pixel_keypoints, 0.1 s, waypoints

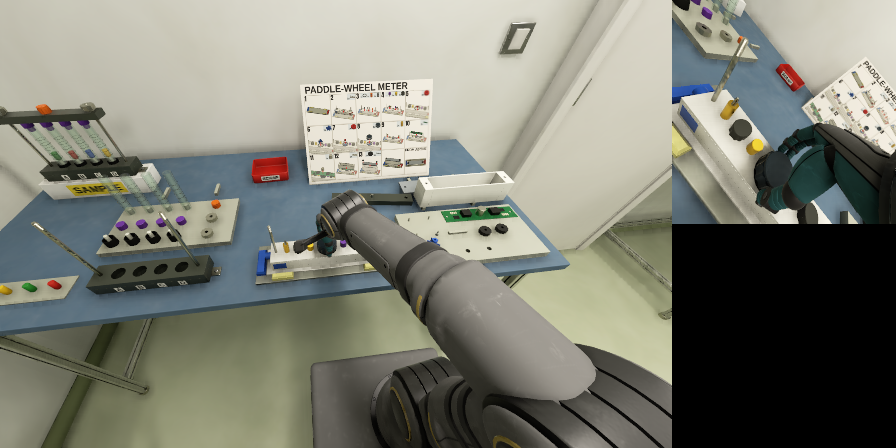R -23 43 593, 0 69 73, -24 -70 67, 50, tips 14 7 105, 20 70 105, 6 70 105. Base. Head -7 47. Camera 530, 0 -68 -73

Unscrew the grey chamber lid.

R488470501482539510495512494t501500500i500500500m500499500 B500500500 E503500
